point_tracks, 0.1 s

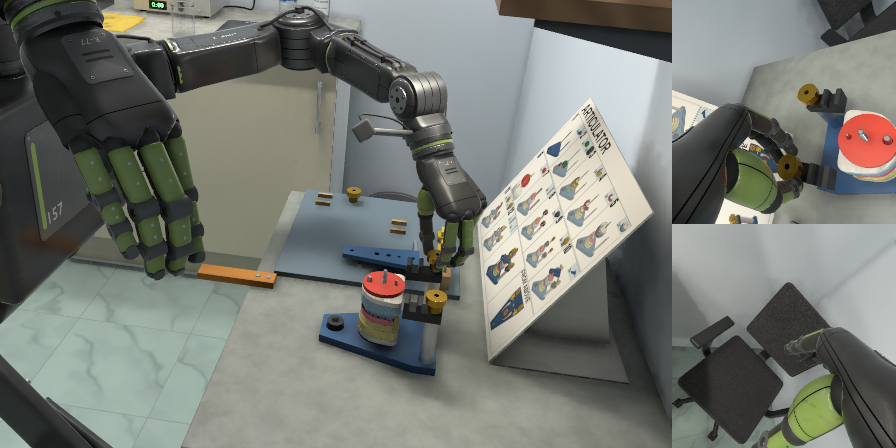R -146 -4 524, -7 87 49, 73 38 -57, 96, tips 15 -12 123, 21 106 124, 4 106 125, -13 107 122, -28 104 102. L 144 42 995, -6 86 50, -52 -46 73, 20, tips 15 -28 125, 25 -63 126, 6 -64 125, -10 -43 56, -22 -42 51. Base. Camera 645, 7 -87 -49
0: (125.5, 58.8, 0.465)
1: (96.6, 189.8, 0.557)
2: (185.8, 248.8, 0.491)
3: (0.015, -0.012, 0.123)
4: (0.021, 0.106, 0.124)
5: (0.004, 0.106, 0.125)
6: (-0.013, 0.107, 0.122)
7: (-0.028, 0.104, 0.102)
10: (448.6, 176.7, 0.935)
11: (428.1, 246.0, 1.010)
12: (445.9, 260.0, 0.981)
13: (0.015, -0.028, 0.125)
14: (0.025, -0.063, 0.126)
15: (0.006, -0.064, 0.125)
16: (-0.010, -0.043, 0.056)
17: (-0.022, -0.042, 0.051)
base: (0.000, 0.000, 0.000)

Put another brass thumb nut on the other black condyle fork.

0: (126.8, 59.1, 0.465)
1: (97.7, 190.0, 0.557)
2: (186.9, 249.1, 0.491)
10: (449.0, 178.1, 0.936)
11: (434.7, 249.5, 1.007)
12: (440.2, 259.3, 0.985)
13: (0.016, -0.044, 0.121)
14: (0.024, -0.056, 0.124)
15: (0.006, -0.059, 0.123)
16: (-0.011, -0.042, 0.056)
